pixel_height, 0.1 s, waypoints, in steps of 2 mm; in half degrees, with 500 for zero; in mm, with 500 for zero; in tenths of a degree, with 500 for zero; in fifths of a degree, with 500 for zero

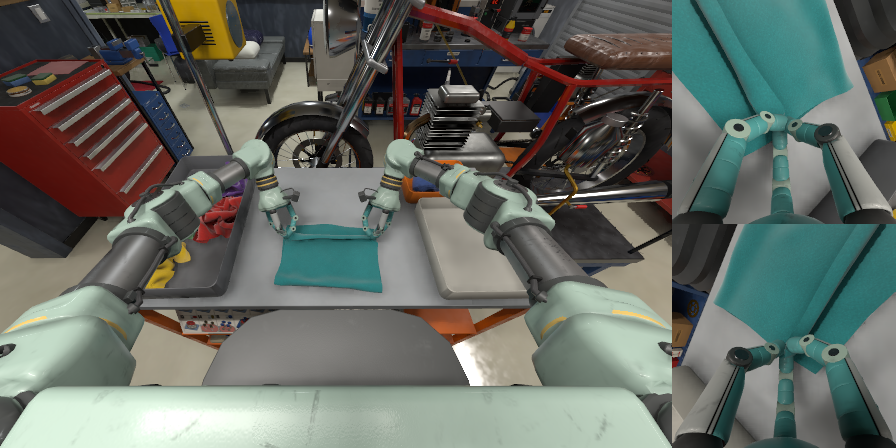R 118 569 399, -24 82 -52, -1 53 85, 4, tips 0 -6 146, 11 6 145, -8 8 146. L -155 570 401, 25 82 -51, 1 -53 -85, 0, tips 0 4 146, 7 1 141, -6 -9 144. Base. Head 0 52. Camera 1487, 0 79 61, 100 0 0

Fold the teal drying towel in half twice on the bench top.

R373233459500501500512t500521486i476487482m524482480 L285233458499500500513t500481487i482505488m520518483 B500500500 E500500
